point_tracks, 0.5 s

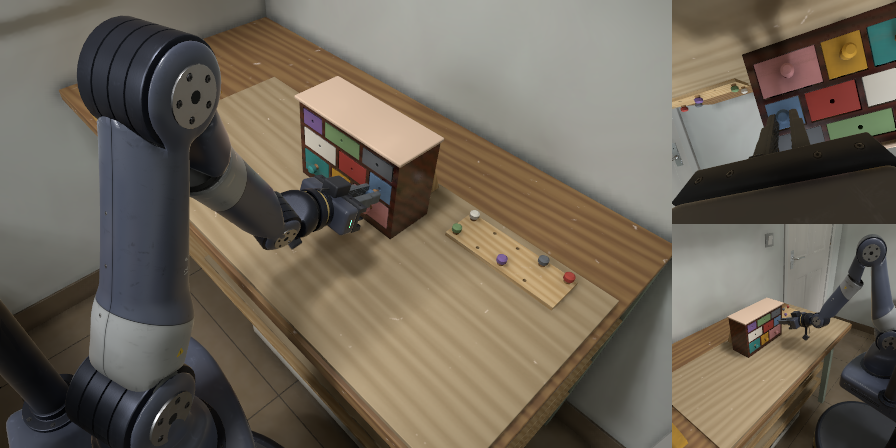R 57 -54 917, 68 -22 70, -68 -53 50, 18. Base. Camera 747, 1 -69 -72
0: (319.8, 206.2, 0.834)
1: (374.6, 198.4, 0.908)
2: (359.6, 187.8, 0.927)
base: (0.000, 0.000, 0.000)

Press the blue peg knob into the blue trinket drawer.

0: (325.7, 202.5, 0.839)
1: (376.1, 192.5, 0.918)
2: (368.1, 186.9, 0.928)
